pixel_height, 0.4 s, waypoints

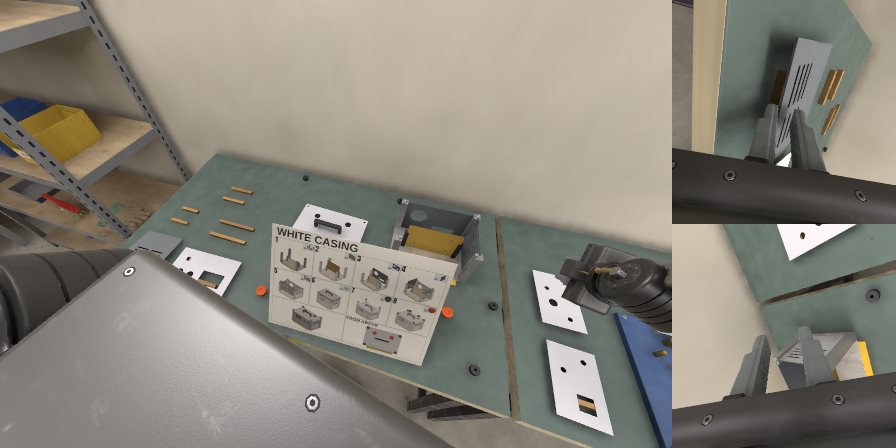R 489 477 259, 33 74 58, -36 67 -65, 29. L -635 700 407, 22 57 79, 15 -82 55, 14. Base. Camera 732, 0 78 63, 100 0 0

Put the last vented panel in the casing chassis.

R567269255 L133260037503500499486 B500500500
